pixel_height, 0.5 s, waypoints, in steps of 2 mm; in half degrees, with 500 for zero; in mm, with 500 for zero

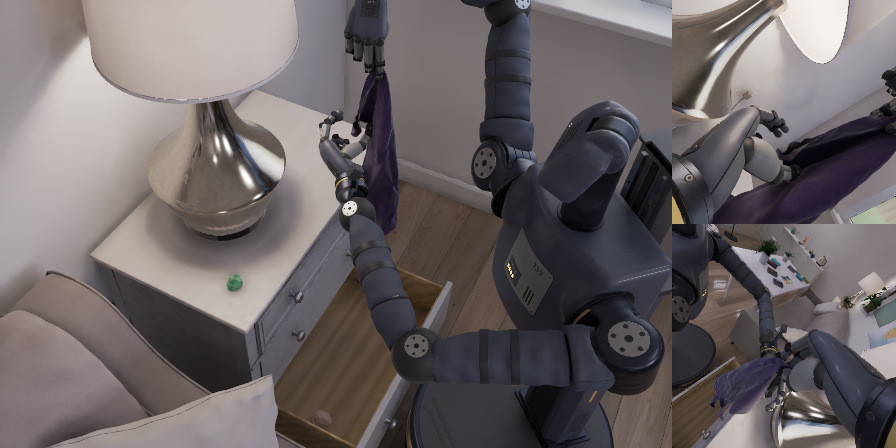R 79 829 1129, -1 100 -9, -15 -9 -98, 0, tips 19 50 121, 28 57 126, 5 41 120, -10 42 56, -22 42 51. L 43 970 1137, 45 -16 88, 89 6 -45, 55, tips 15 -12 125, 24 -81 125, 6 -82 126, -10 -40 66, -21 -39 59. Camera 2007, 1 75 66, 100 -1 0

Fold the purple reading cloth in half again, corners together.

R373068590500501500500t501521488i492479491m499495497r500500500l501499501 L351127519500500499481t500489500i500509500m500509500r500500499l500500501
